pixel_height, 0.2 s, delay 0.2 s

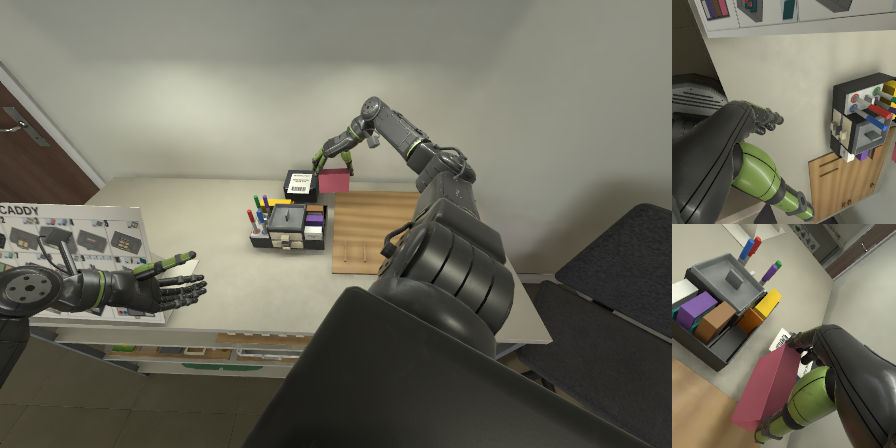R -6 463 657, -6 100 7, -100 -6 -8, 96, tips 15 -11 123, 21 106 124, 4 103 125, -12 96 121, -28 96 106. L -300 437 273, 83 20 52, 28 -96 -8, 96, tips 15 12 123, 21 -106 124, 4 -106 125, -13 -107 122, -28 -104 102. Base. Head -58 47. Camera 620, 0 73 68, 100 0 0

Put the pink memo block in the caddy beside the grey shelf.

R309173190501511500489t500532504i499481505m501486500r500500500l500500500 L194268182t500500500i500500500m500500500 B500500500
